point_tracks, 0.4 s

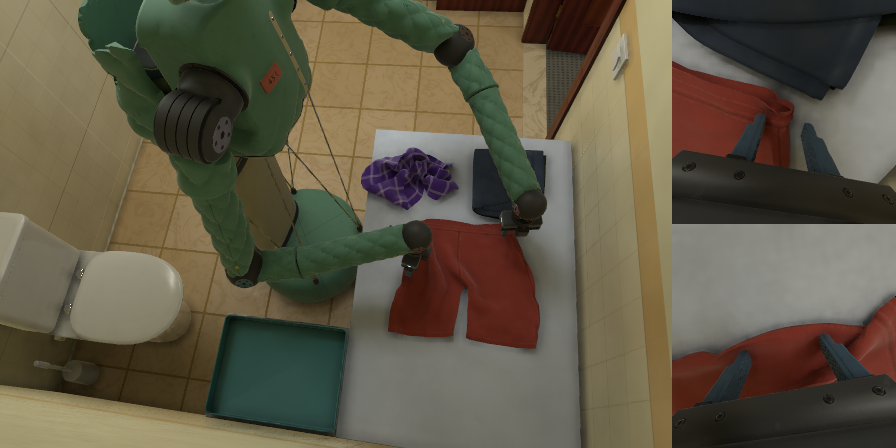R 245 114 1585, 12 38 92, 39 -87 31, 85. L 554 26 1583, 11 38 92, 99 -4 -10, 45. Base. Camera 1547, -11 -38 -92
0: (414.4, 246.3, 1.475)
1: (407.5, 274.5, 1.569)
2: (419.1, 244.6, 1.602)
10: (521.4, 216.1, 1.473)
11: (523.4, 230.9, 1.580)
12: (501.8, 231.7, 1.586)
base: (0.000, 0.000, 0.000)

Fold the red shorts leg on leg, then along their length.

0: (414.3, 247.0, 1.479)
1: (407.4, 275.0, 1.573)
2: (418.9, 245.2, 1.606)
10: (521.1, 216.7, 1.477)
11: (523.1, 231.4, 1.584)
12: (501.6, 232.3, 1.591)
